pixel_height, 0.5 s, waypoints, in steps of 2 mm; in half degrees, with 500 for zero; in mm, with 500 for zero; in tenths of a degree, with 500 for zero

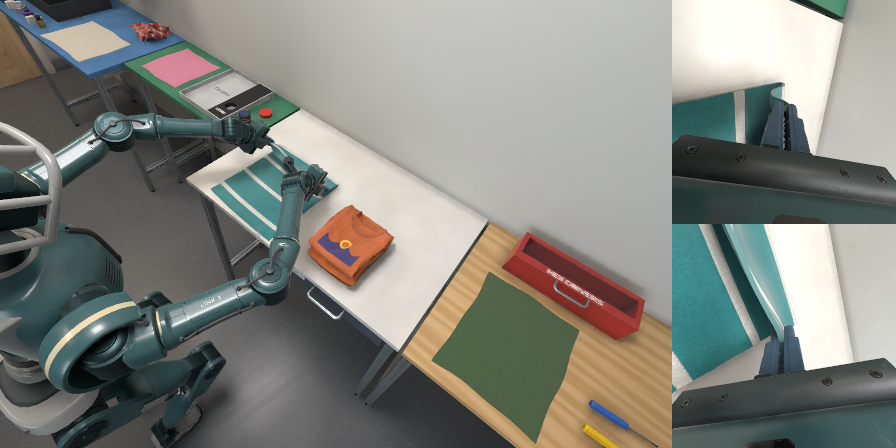R 23 812 783, 34 66 68, 51 -73 45, 3. L -168 815 975, 43 67 61, 56 -73 40, 4. Base. Camera 1690, 7 80 60, 100 -9 0

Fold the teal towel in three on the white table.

R314191425492500506497 L264148425491499506496 B500500500
